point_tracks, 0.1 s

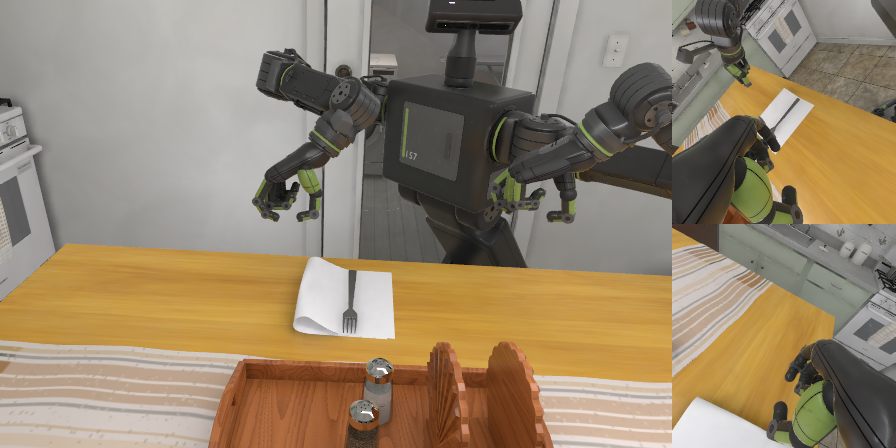R -79 -1 865, -3 98 20, -100 -3 2, 15, tips 17 26 107, 17 68 108, 6 44 74, -10 40 66, -21 39 59. L 285 -6 770, -2 90 44, 91 20 -36, 28, tips 16 -17 106, 16 -78 108, 6 -43 74, -10 -40 66, -22 -39 60. Camera 514, 3 -90 -44
0: (287.7, 149.5, 0.842)
1: (297.7, 222.7, 0.865)
2: (276.6, 222.0, 0.866)
3: (0.017, 0.026, 0.107)
4: (0.017, 0.068, 0.108)
5: (0.006, 0.044, 0.074)
6: (-0.010, 0.040, 0.066)
7: (-0.021, 0.039, 0.059)
10: (544.0, 140.5, 0.718)
11: (545.2, 222.2, 0.762)
12: (511.1, 215.9, 0.779)
13: (0.016, -0.017, 0.106)
14: (0.016, -0.078, 0.108)
15: (0.006, -0.043, 0.074)
16: (-0.010, -0.040, 0.066)
17: (-0.022, -0.039, 0.060)

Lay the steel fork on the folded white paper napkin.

done
